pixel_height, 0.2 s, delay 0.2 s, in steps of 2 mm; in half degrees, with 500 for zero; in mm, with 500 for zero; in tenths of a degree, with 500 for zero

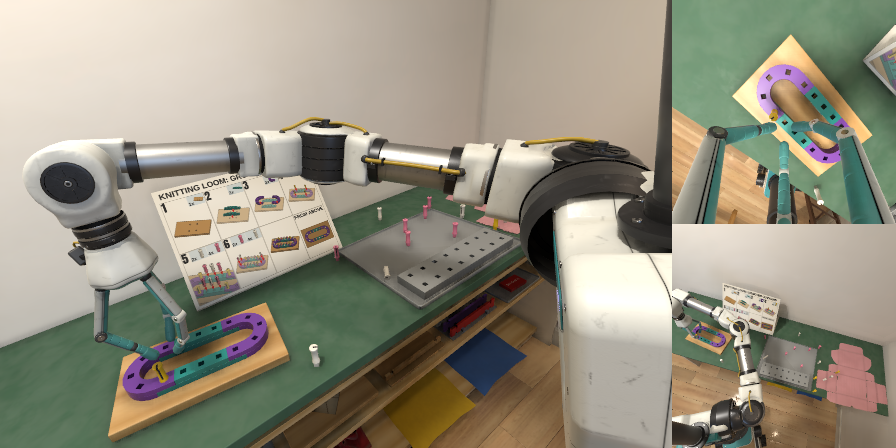R -320 366 365, 2 100 2, 74 -3 68, 26, tips 0 -19 199, 17 10 199, -17 10 199. Base. Camera 1271, -5 44 90, 99 11 0

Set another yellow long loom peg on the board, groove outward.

R243311457500500499501t500500500i500500500m500500500 B500500500
